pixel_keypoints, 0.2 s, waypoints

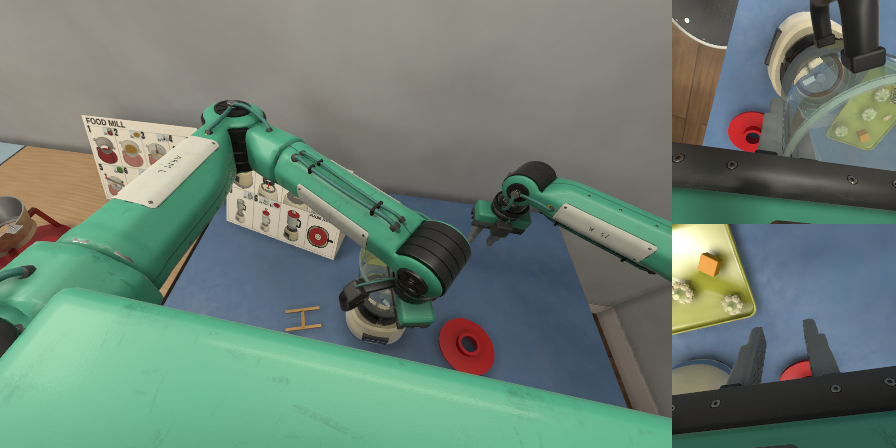R 384 40 690, 0 58 82, 97 20 -14, 36. L 114 154 492, -1 54 84, -4 -84 54, 4. Base. Head 12 54. Camera 1568, 0 -58 -82

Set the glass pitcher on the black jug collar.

R667479499632518499654524499 L569587499554614495555628501 B500501500 E501500
